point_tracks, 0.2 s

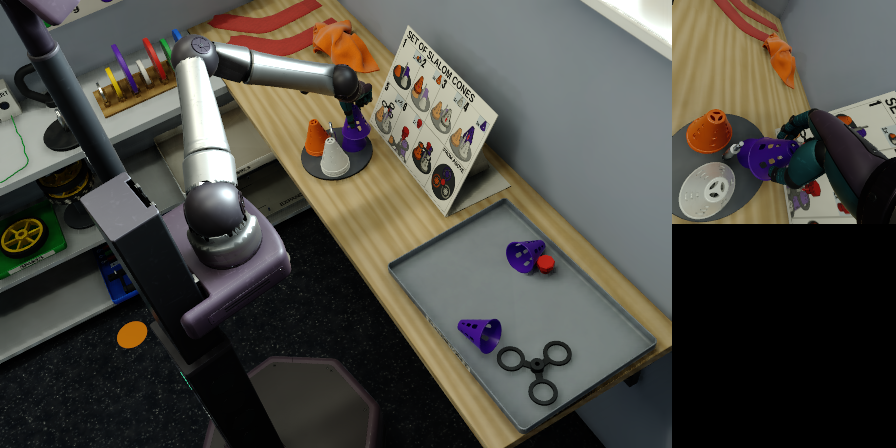R 47 -287 1955, 15 64 75, 14 -77 62, 43, tips 15 15 124, 24 72 125, 7 74 125, -10 41 61, -21 40 55. Base. Camera 1434, -16 -63 -76
0: (346.2, 78.5, 1.864)
1: (351.2, 122.3, 1.935)
2: (354.2, 106.2, 1.974)
3: (0.015, 0.015, 0.124)
4: (0.024, 0.072, 0.125)
5: (0.007, 0.074, 0.125)
6: (-0.010, 0.041, 0.061)
7: (-0.021, 0.040, 0.055)
base: (0.000, 0.000, 0.000)

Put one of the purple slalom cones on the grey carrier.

0: (342.3, 78.1, 1.882)
1: (347.8, 119.4, 1.959)
2: (350.1, 107.1, 1.988)
3: (0.015, 0.020, 0.124)
4: (0.024, 0.070, 0.125)
5: (0.007, 0.071, 0.125)
7: (-0.021, 0.040, 0.056)
